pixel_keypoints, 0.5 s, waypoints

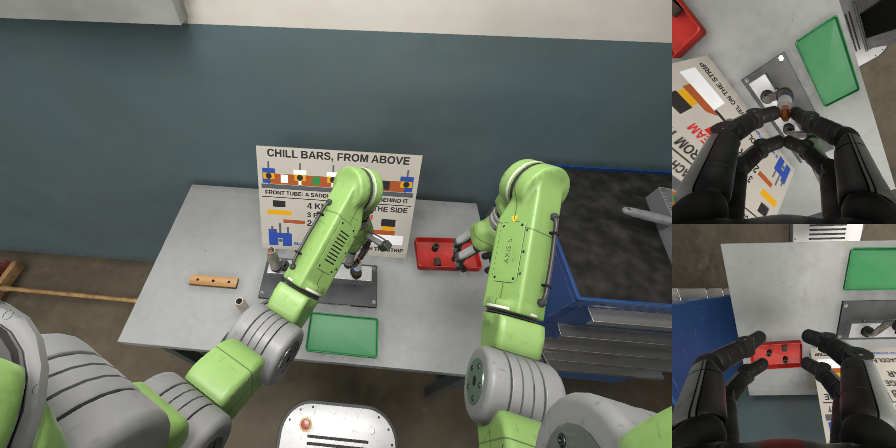R 317 85 703, 0 57 82, -100 -7 5, 39, tips 18 -27 146, 18 28 146, -18 28 147, -18 -27 146. L 41 80 779, 0 58 82, -60 66 -46, 9, tips 18 13 146, 18 -12 145, -18 -6 142, -18 7 143. Base. Head 5 55. Camera 1666, 0 -57 -82

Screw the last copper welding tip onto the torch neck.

R660511500649556500626553500t500502500i500500500m500500500r500500500 L520503503514546508520541498t500492496i500511496m500504498r500496498 B500500500 E500500
